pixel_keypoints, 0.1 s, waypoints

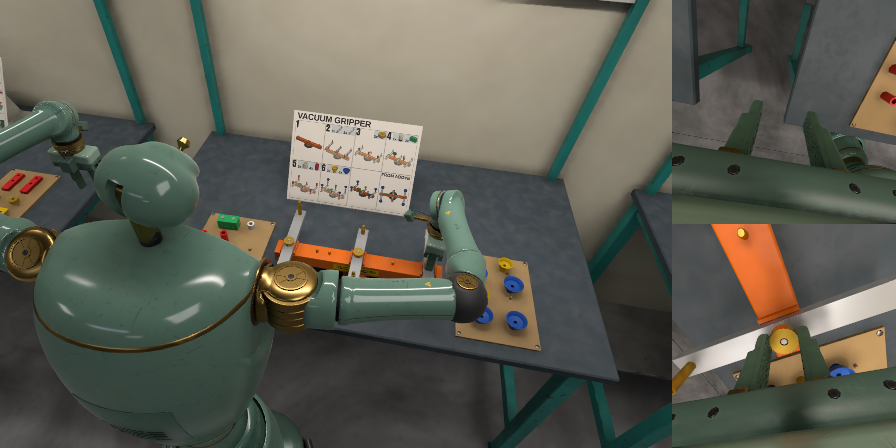R 259 102 1166, -3 69 72, 32 -68 66, 29. L -662 -105 1151, -2 69 72, 98 15 -11, 45. Base. Camera 1019, 3 -69 -72

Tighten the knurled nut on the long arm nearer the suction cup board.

R602510499587558507599551492 L237386501267442500245438501 B500500500
